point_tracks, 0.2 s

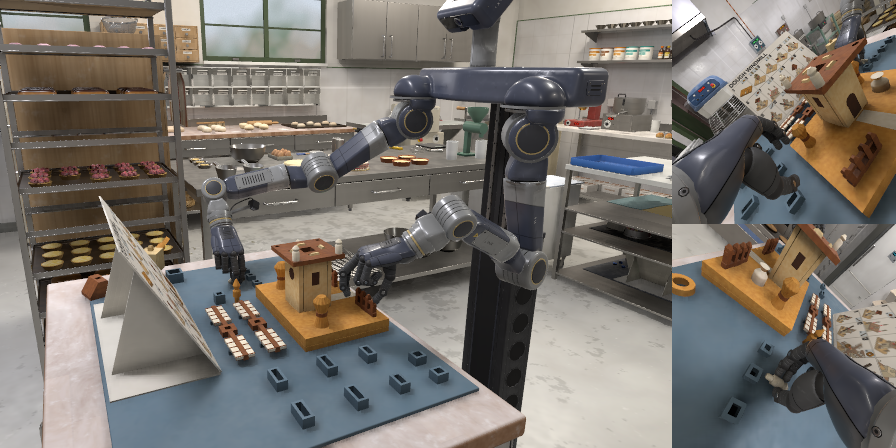R -268 141 1352, -2 96 28, 45 26 -85, 14, tips 15 32 124, 24 62 125, 6 61 125, -10 40 66, -22 39 60. L 53 139 1032, -32 91 25, 95 29 14, 48, tips 14 -15 124, 24 -78 125, 6 -78 125, -10 -40 66, -21 -39 60. Base. Camera 1448, 1 -96 -28
0: (232.0, 233.1, 1.317)
1: (232.0, 274.0, 1.366)
2: (235.6, 278.5, 1.337)
3: (0.015, 0.032, 0.124)
4: (0.024, 0.062, 0.125)
5: (0.006, 0.061, 0.125)
6: (-0.010, 0.040, 0.066)
7: (-0.022, 0.039, 0.060)
10: (381.7, 238.0, 1.002)
11: (376.9, 296.2, 1.037)
12: (345.6, 287.1, 1.027)
13: (0.014, -0.015, 0.124)
14: (0.024, -0.078, 0.125)
15: (0.006, -0.078, 0.125)
16: (-0.010, -0.040, 0.066)
17: (-0.021, -0.039, 0.060)
base: (0.000, 0.000, 0.000)

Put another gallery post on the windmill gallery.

0: (231.9, 233.1, 1.317)
1: (232.7, 274.9, 1.360)
2: (234.8, 277.6, 1.343)
3: (0.015, 0.033, 0.124)
4: (0.024, 0.059, 0.125)
5: (0.006, 0.058, 0.125)
6: (-0.010, 0.039, 0.066)
7: (-0.021, 0.039, 0.060)
10: (381.7, 238.0, 1.002)
11: (376.8, 296.2, 1.037)
12: (345.6, 287.1, 1.027)
13: (0.015, -0.015, 0.124)
17: (-0.021, -0.039, 0.059)
